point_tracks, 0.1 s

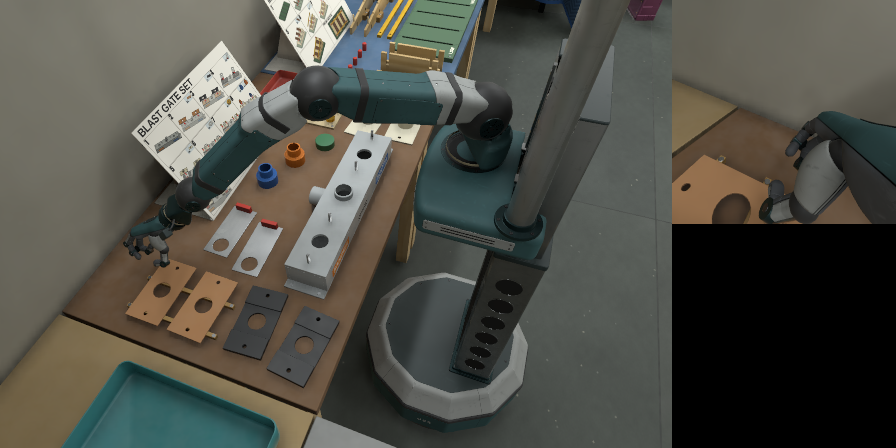R -446 93 1138, -15 88 44, -93 -28 25, 22, tips 17 20 107, 17 72 107, 6 43 74. Base. Camera 1801, -4 -63 -78
0: (145.3, 217.4, 1.085)
1: (154.3, 265.1, 1.133)
2: (139.4, 259.8, 1.143)
3: (0.017, 0.020, 0.107)
4: (0.017, 0.072, 0.107)
5: (0.006, 0.043, 0.074)
base: (0.000, 0.000, 0.000)

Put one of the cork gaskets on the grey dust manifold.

0: (143.0, 227.5, 1.091)
1: (151.1, 274.8, 1.138)
2: (136.4, 269.4, 1.148)
3: (0.017, 0.021, 0.106)
4: (0.017, 0.072, 0.108)
5: (0.006, 0.044, 0.075)
